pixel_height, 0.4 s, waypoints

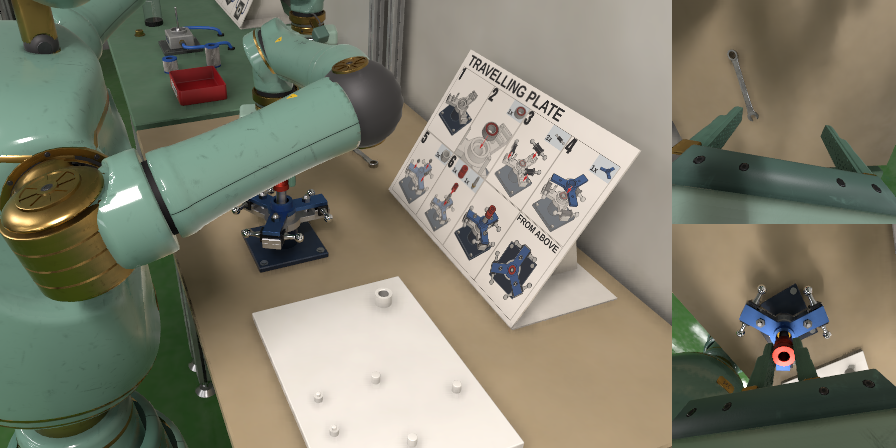R -90 519 906, 0 100 0, 99 0 10, 25. L -54 500 1239, 0 100 0, -100 0 -9, 110. Base. Camera 640, 0 56 83, 100 0 0

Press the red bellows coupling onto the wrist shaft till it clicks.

R280179119500501500475 L308087140 B500500500
